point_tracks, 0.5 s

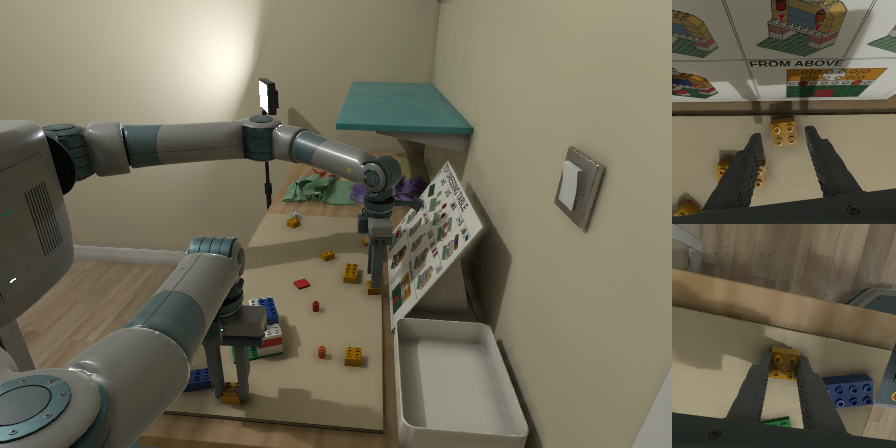R -180 287 721, -2 90 44, -100 -3 2, 30. L 92 125 1004, -2 90 43, 5 43 -90, 51. Base. Camera 1384, 2 -90 -44
0: (224.1, 334.0, 0.668)
1: (245.5, 388.7, 0.720)
2: (216.6, 387.5, 0.721)
10: (376.0, 230.5, 0.952)
11: (375.0, 283.1, 0.972)
12: (371.3, 267.0, 1.036)
base: (0.000, 0.000, 0.000)

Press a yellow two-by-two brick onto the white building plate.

0: (243.7, 283.6, 0.685)
1: (260.6, 339.2, 0.740)
2: (237.5, 340.7, 0.735)
